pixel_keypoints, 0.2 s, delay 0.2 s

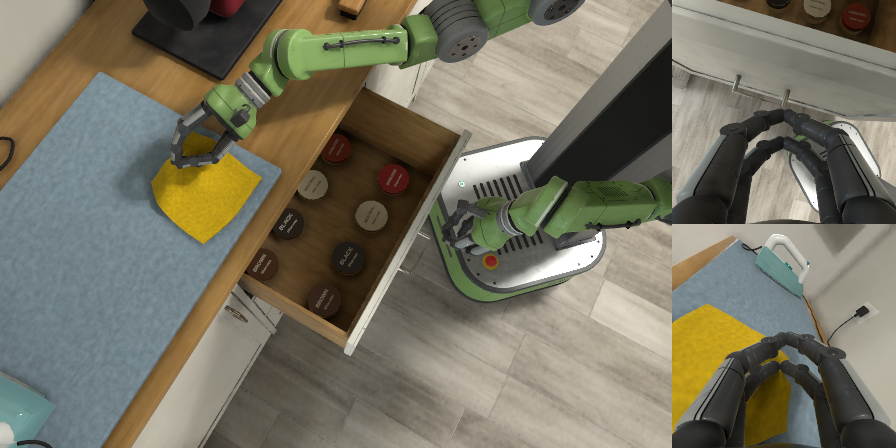R -261 -114 893, -74 67 7, -60 -62 -51, 0, tips 18 -2 147, 18 7 149, -18 2 146, -18 -13 146. L 233 17 1033, -41 17 89, 26 -92 29, 0, tips 18 4 146, 18 -5 146, -18 -5 146, -18 5 146. Camera 1760, 1 -31 -95

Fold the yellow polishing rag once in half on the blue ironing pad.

R407335500355408491349398486t500529481i500457468m500465473r500538477 L659496500t500474483i500537473m500537473r500463473
